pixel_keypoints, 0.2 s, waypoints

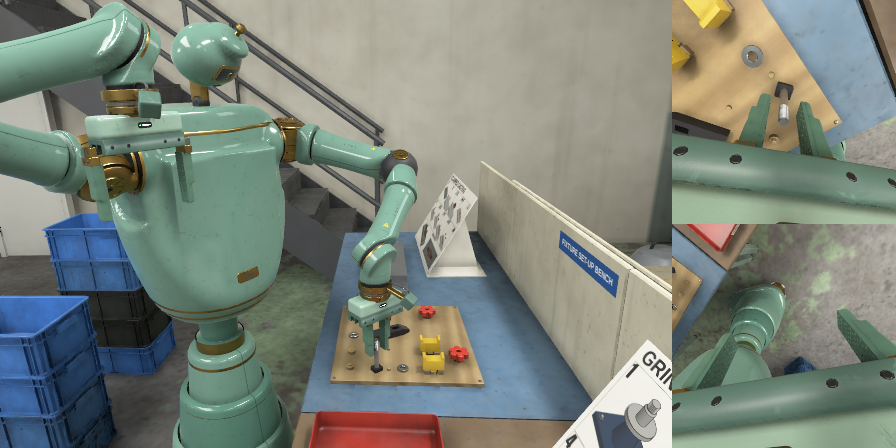R -262 -30 625, 5 96 28, -64 24 -72, 110. L 88 263 959, 5 96 29, -83 20 -53, 30. Base. Camera 588, -4 -96 -28

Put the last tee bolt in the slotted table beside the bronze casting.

R299335500 L538604501535682509543677492 B500500500
